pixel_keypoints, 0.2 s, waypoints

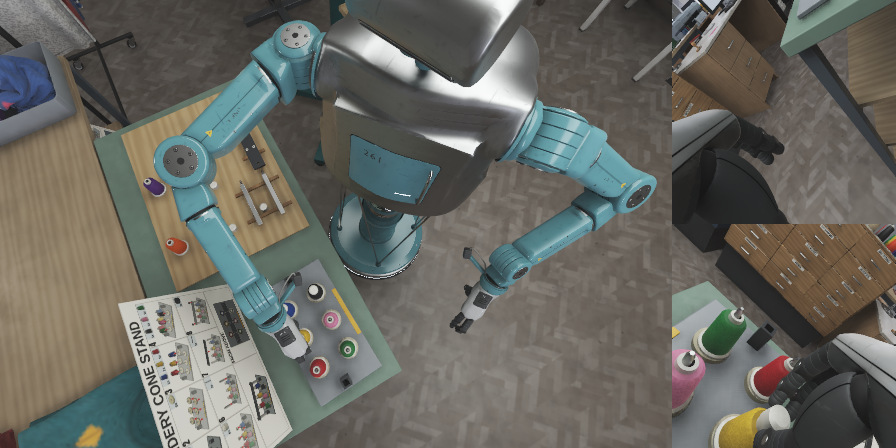R -91 281 779, 2 31 95, 47 84 -28, 21, tips 17 28 124, 21 64 125, 3 63 125. L 357 236 903, 3 31 95, 41 -87 27, 96, tips 15 12 123, 21 -106 124, 4 -106 125. Base. Camera 928, -3 -31 -95

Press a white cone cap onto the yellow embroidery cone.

R453671475456650482466686475t499490500i499515500m501513500 L640617500 B500500500
